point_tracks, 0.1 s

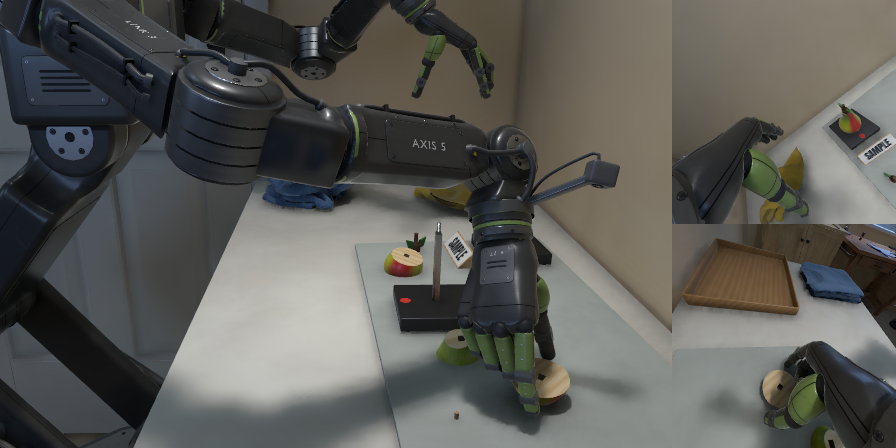R 204 151 622, 35 89 30, -44 44 -78, 48, tips 15 3 125, 15 90 125, 6 44 74, -10 40 66, -21 39 60. L 198 -228 1062, 1 95 33, -100 -1 4, 96, tips 15 12 123, 21 -106 124, 4 -106 125, -13 -107 122, -28 -104 102. Base. Camera 382, -1 -95 -32
0: (506.3, 270.0, 0.586)
1: (544.0, 352.9, 0.649)
2: (531.1, 395.7, 0.595)
3: (0.015, 0.003, 0.125)
4: (0.015, 0.090, 0.125)
5: (0.006, 0.044, 0.074)
6: (-0.010, 0.040, 0.066)
7: (-0.021, 0.039, 0.060)
10: (454.3, 16.8, 1.023)
11: (416.5, 90.5, 1.065)
12: (484.4, 90.3, 1.060)
13: (0.015, 0.012, 0.123)
14: (0.021, -0.106, 0.124)
15: (0.004, -0.106, 0.125)
16: (-0.013, -0.107, 0.122)
17: (-0.028, -0.104, 0.102)
base: (0.000, 0.000, 0.000)

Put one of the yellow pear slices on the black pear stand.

0: (506.3, 270.1, 0.587)
1: (543.5, 354.6, 0.647)
2: (531.8, 393.7, 0.598)
3: (0.015, 0.005, 0.124)
4: (0.015, 0.083, 0.125)
5: (0.006, 0.044, 0.075)
6: (-0.010, 0.041, 0.065)
10: (454.1, 16.7, 1.023)
11: (416.4, 90.5, 1.065)
12: (484.4, 90.2, 1.060)
